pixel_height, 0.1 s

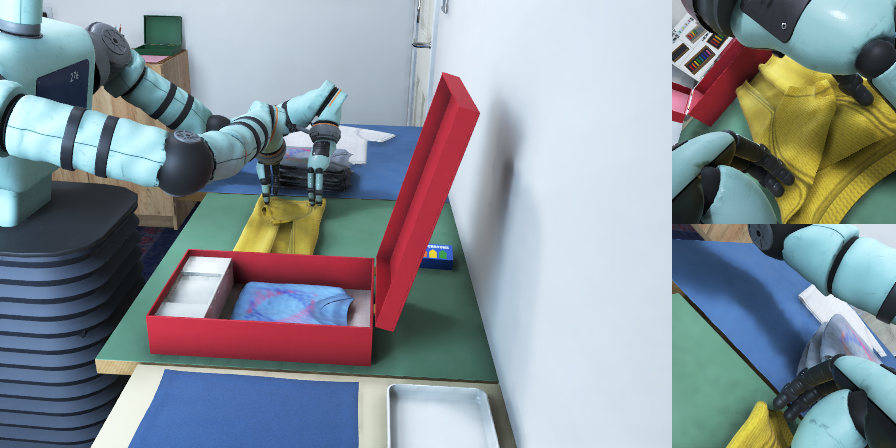R -131 489 1223, 0 100 0, 7 0 100, 38, tips 13 14 104, 18 65 105, 3 64 105. L -31 489 1214, 0 100 0, 7 0 100, 38, tips 12 -14 104, 18 -65 105, 4 -64 105. Base. Camera 512, 1 41 91, 100 -2 0

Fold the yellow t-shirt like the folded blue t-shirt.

R268194021500500500499t500500500i500500500m500500500 L315196021t500500500i500501500m500500500 B500500500
